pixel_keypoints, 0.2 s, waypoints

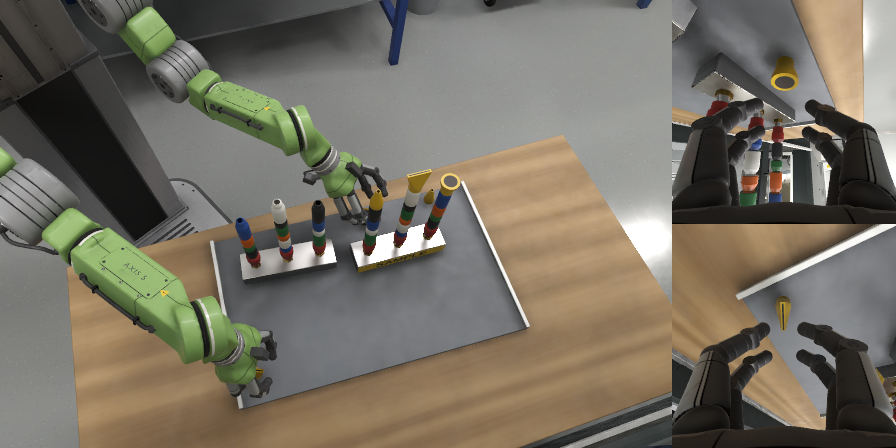R -138 260 879, 20 46 86, 11 -89 45, 30, tips 19 -23 147, 18 23 147, -18 23 147, -18 -23 146. L 77 -40 1032, 61 52 60, 29 -85 44, 46, tips 18 31 146, 18 -31 146, -18 -31 147, -18 31 147. Base. Camera 992, 1 -45 -89

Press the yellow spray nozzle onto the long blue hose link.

R398689500i500500500m500500500r500500500 L501428512539457511530495512t500500500i500500500m500500500r500499500 B500500500
